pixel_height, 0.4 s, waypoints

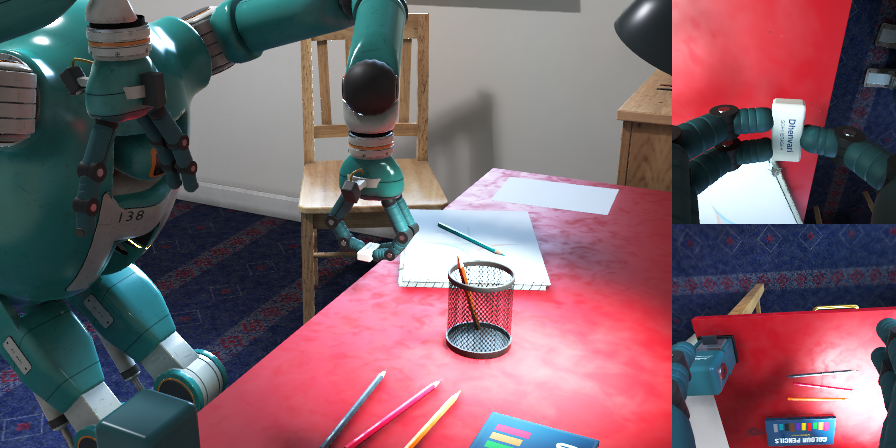R -211 290 829, 0 100 0, 48 0 88, 126, tips 0 -75 146, 12 74 147, -12 74 147. L 41 468 1074, 0 100 -1, -90 1 45, 15, tips 0 18 129, 12 -14 131, -12 -14 131. Camera 536, -1 36 93, 100 2 0

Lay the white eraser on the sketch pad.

R136197245500500500500 L422234058501500500485t500494498i500506498m500505498
